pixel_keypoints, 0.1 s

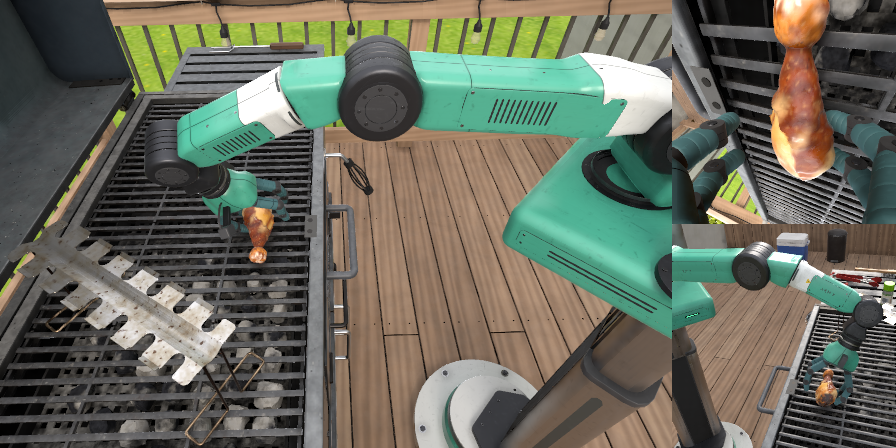R -143 -20 797, 36 32 88, -92 27 28, 70, tips 18 -45 147, 18 41 146, -18 45 146, -18 -44 147. Camera 686, -1 -69 -73

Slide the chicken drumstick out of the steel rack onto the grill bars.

R391449501448474500406493502t500499500i500506501m500501500r500500500
